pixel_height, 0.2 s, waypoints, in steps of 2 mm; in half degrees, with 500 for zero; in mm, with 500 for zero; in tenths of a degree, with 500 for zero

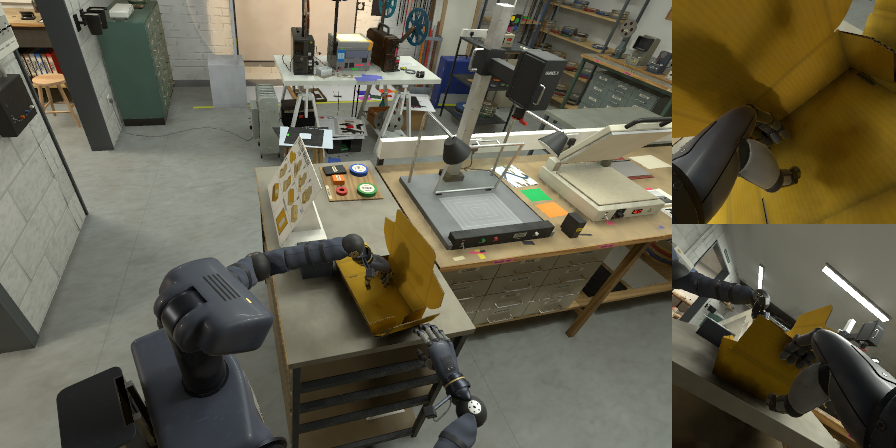R 308 923 616, -32 53 79, -19 -85 49, 53, tips 15 13 124, 21 81 126, 4 81 126, -12 81 122, -28 83 110. L 216 964 862, 1 100 -1, -94 0 -33, 44, tips 15 -17 124, 21 -76 126, 4 -76 125, -12 -77 121, -27 -79 109. Base. Camera 1860, 5 63 77, 100 -8 0

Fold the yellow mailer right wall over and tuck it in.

R417341468500500500501t500501500i500500500m500500500r500500500l500500500 L376286444500500500500t500500501i500500500m500500500r500500500l500500500 B500500500
